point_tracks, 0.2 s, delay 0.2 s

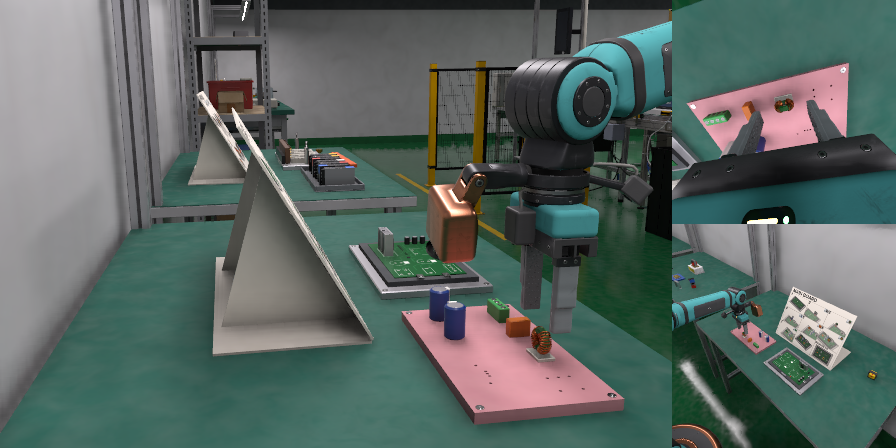R 227 92 713, 1 97 22, 14 22 -96, 62. Camera 321, -1 -97 -22
0: (551.1, 199.6, 0.686)
1: (527.9, 295.8, 0.753)
2: (561.9, 322.0, 0.674)

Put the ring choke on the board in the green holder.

0: (546.0, 233.2, 0.695)
1: (522.9, 325.3, 0.761)
2: (557.2, 354.6, 0.682)
